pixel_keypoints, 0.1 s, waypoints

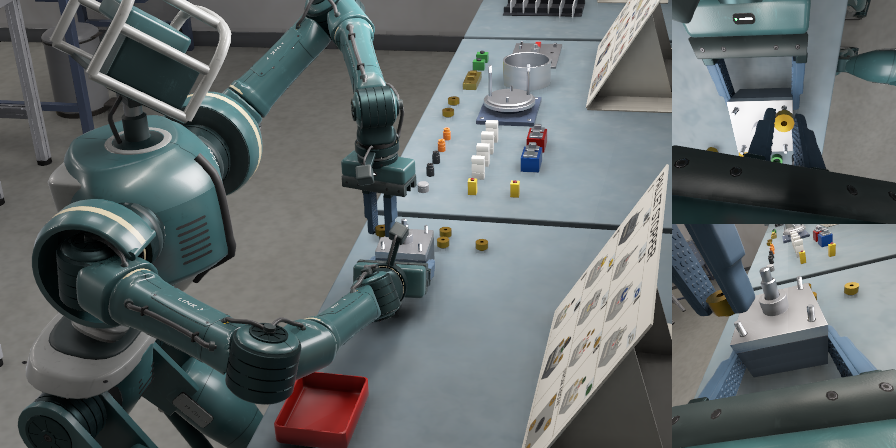R 109 68 1848, 24 -18 95, 97 5 -24, 84. L 74 5 1823, 7 89 46, -88 -16 45, 20. Base. Camera 943, -7 -89 -46

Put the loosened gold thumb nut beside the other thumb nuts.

R550585500537557499593563500 L540383494538483492549486497 B500500500
